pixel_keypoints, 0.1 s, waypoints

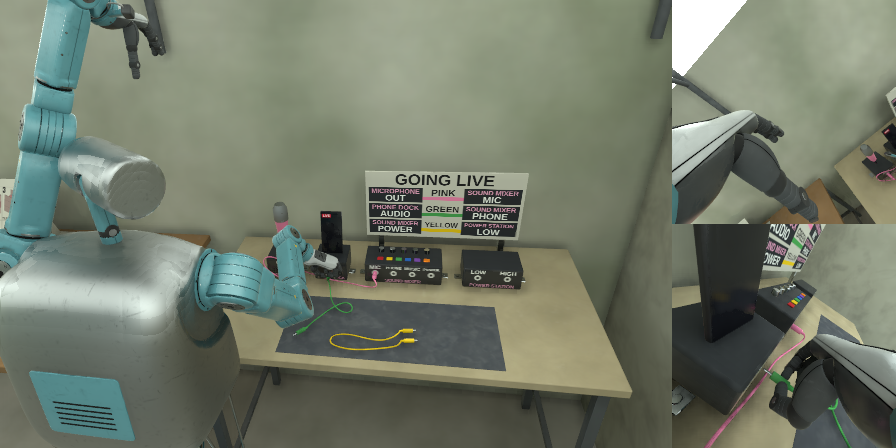R -22 181 1537, 11 74 66, 99 0 -16, 0, tips 18 35 106, 19 55 108, 7 45 63. L -427 -368 1060, 10 72 69, -15 69 -71, 96, tips 15 12 123, 21 -106 124, 4 -106 125. Base. Camera 967, -6 -86 -51

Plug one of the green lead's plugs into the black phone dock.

R488541504488578504497579503t502514492i503486491m500500500 L291176501 B500500501
